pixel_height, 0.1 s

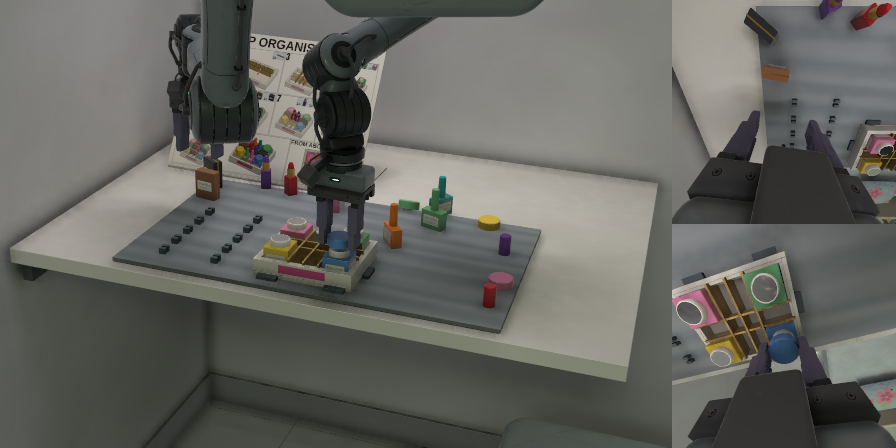R 25 680 1499, 0 100 0, 91 0 -41, 40. L -231 634 1782, 0 100 0, 87 0 -49, 66. Base. Camera 767, 1 40 92, 100 -3 0

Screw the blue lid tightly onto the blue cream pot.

R339239083500500500490 L199146133 B500500500
